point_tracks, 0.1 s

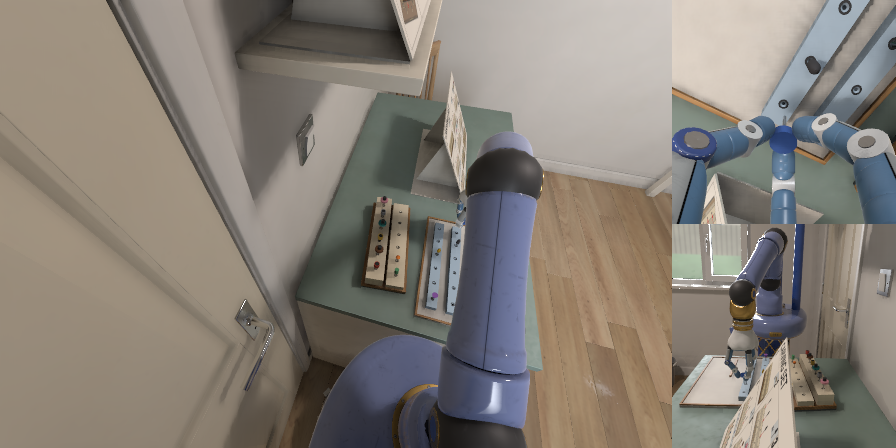R 392 -10 871, 0 60 80, -96 -23 17, 16, tips 0 -16 147, 14 8 146, -14 8 147. Base. Camera 782, 0 -60 -80
0: (478.3, 193.1, 0.774)
1: (468.6, 221.0, 0.867)
2: (456.6, 218.4, 0.874)
3: (0.000, -0.016, 0.147)
4: (0.014, 0.008, 0.146)
5: (-0.014, 0.008, 0.147)
base: (0.000, 0.000, 0.000)

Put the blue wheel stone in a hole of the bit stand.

0: (477.5, 192.2, 0.769)
1: (465.4, 219.8, 0.863)
2: (458.2, 218.3, 0.867)
3: (0.000, -0.011, 0.144)
4: (0.007, 0.004, 0.143)
5: (-0.006, 0.003, 0.143)
